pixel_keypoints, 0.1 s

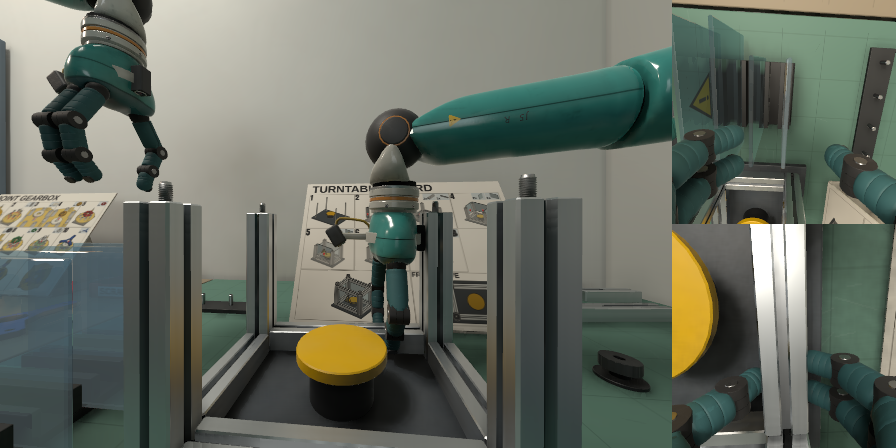R 67 132 280, -2 100 2, 9 -2 100, 23, tips 0 -20 145, 12 20 146, -12 20 147. L -279 -63 286, 0 100 1, 9 -1 100, 56, tips 0 37 145, 12 -35 146, -12 -36 147. Base. Head 6 0. Camera 173, 0 -100 0

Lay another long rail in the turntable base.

R555520500554671528551654475t500529486i500472487m500473489 L281285500310433507243413491t500500500i500500500m500501500 B500500500
